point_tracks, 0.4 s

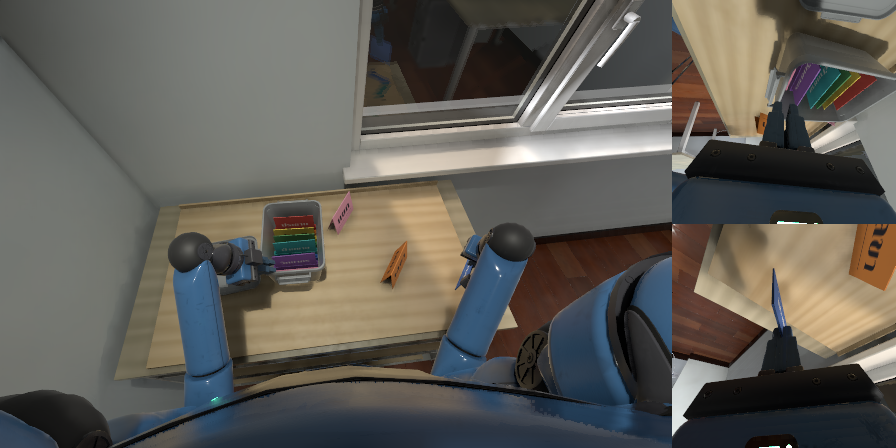R 362 97 732, 17 28 94, -85 -45 29, 1. L -171 109 708, 42 25 87, -20 -91 36, 9. Base. Camera 855, 0 -54 -84
0: (489.5, 251.8, 0.619)
1: (477.4, 262.2, 0.729)
2: (469.4, 258.2, 0.735)
10: (232.2, 259.4, 0.604)
11: (266.9, 260.6, 0.713)
12: (268.1, 271.6, 0.703)
base: (0.000, 0.000, 0.000)

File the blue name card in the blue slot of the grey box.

0: (470.7, 243.5, 0.575)
1: (457.2, 249.4, 0.691)
2: (448.9, 247.7, 0.694)
10: (231.6, 263.2, 0.600)
11: (266.8, 263.4, 0.709)
12: (268.2, 274.7, 0.699)
